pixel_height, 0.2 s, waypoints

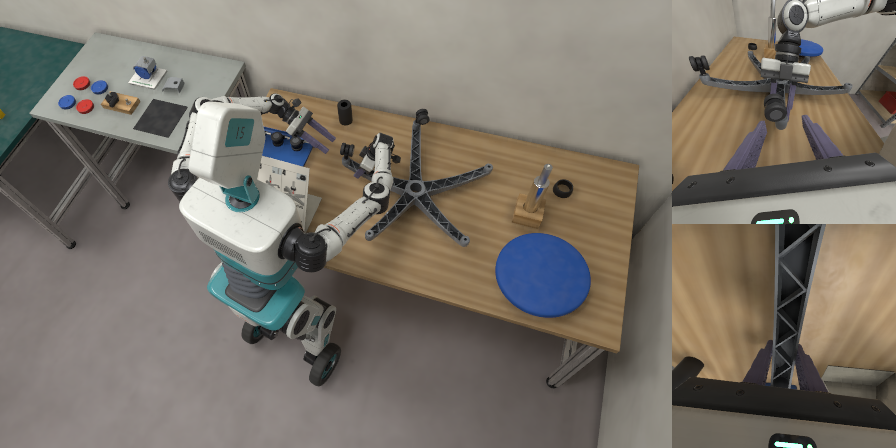R -62 1735 1237, -38 91 19, -43 1 -90, 38. L -177 1615 1288, 75 52 -40, -32 -24 -91, 66. Base. Camera 1806, -8 87 50, 100 9 0

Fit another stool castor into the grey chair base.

R358172056497501495490 L325143188515510498500
